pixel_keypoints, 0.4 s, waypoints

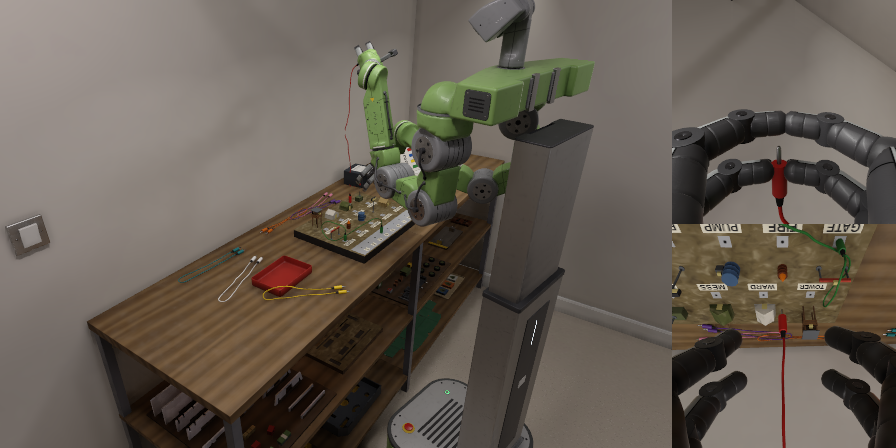R 116 -157 1730, -47 57 67, -57 38 -72, 59, tips 18 -38 146, 18 37 146, -18 37 146, -18 -38 146. L 115 -562 1581, 3 -54 84, 51 73 45, 0, tips 18 6 132, 18 -5 132, -18 -14 129, -18 8 129. Base. Camera 921, 0 -89 -47

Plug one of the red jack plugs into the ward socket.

R540412517527438511519445523t500514500i500486500m500486500r500514500 L534264500t500490493i500515489m500510495r500490494 B500500500
